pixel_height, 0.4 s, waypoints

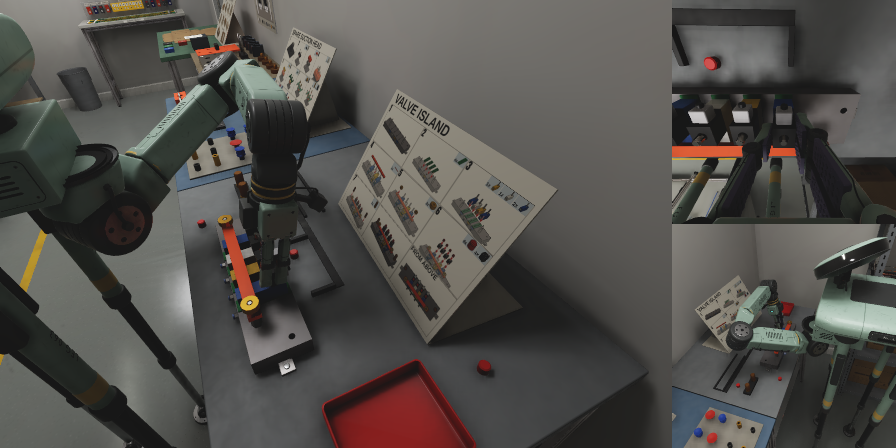R -136 421 394, -19 98 -10, 40 -1 -91, 25. Base. Camera 517, -4 64 77, 100 6 0

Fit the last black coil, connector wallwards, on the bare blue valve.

R270269092500500500496 B500500500
